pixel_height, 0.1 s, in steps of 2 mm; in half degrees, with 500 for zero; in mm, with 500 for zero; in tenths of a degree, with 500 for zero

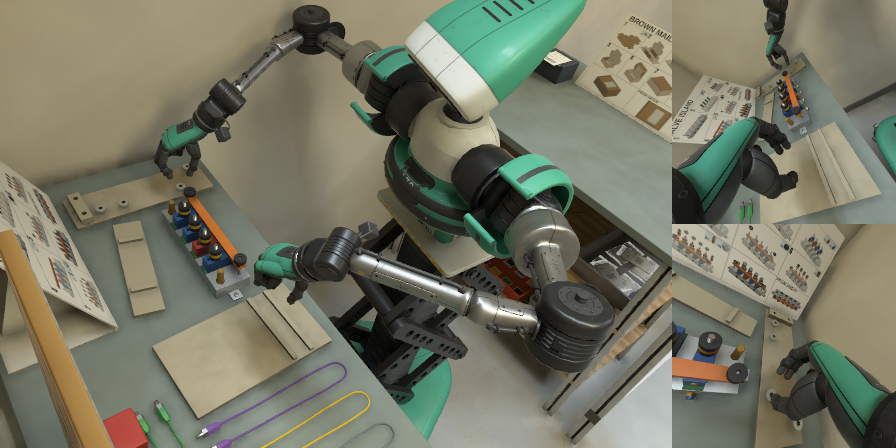R -225 870 1036, -1 100 1, -97 -1 -23, 29, tips 15 25 125, 23 69 125, 7 69 125, -10 40 66, -21 39 59. L 33 788 651, -2 100 0, 72 1 -69, 34, tips 15 -23 124, 23 -71 125, 6 -71 125, -10 -40 66, -21 -39 60. Base. Camera 1801, 11 68 72, 99 -16 0

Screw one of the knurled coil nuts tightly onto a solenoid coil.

R179172458499495499501t500499500i500500500m500500500l500500500 L281289506t500500500i500500500r500500500l499500499 B500500500
